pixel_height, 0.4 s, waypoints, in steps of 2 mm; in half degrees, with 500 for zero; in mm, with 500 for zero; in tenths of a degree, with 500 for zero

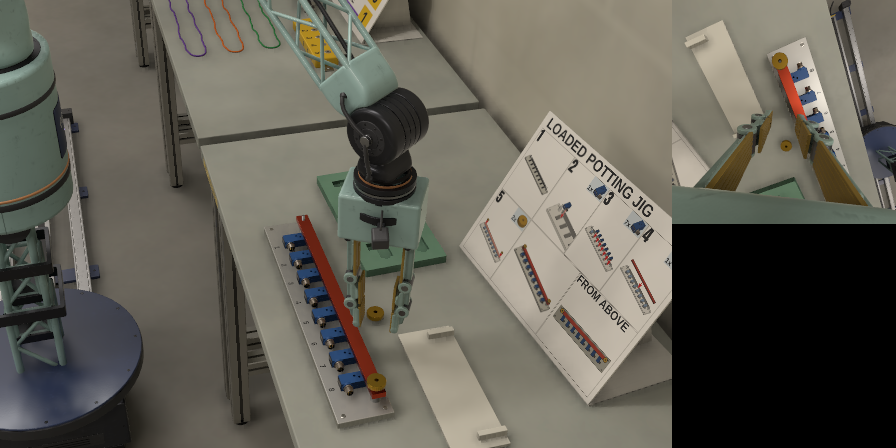R 88 1014 1116, 1 100 -1, -97 1 24, 46. Base. Camera 1957, 1 60 80, 100 -2 0

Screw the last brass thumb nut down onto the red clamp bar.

R376294471500420501500 B500500500
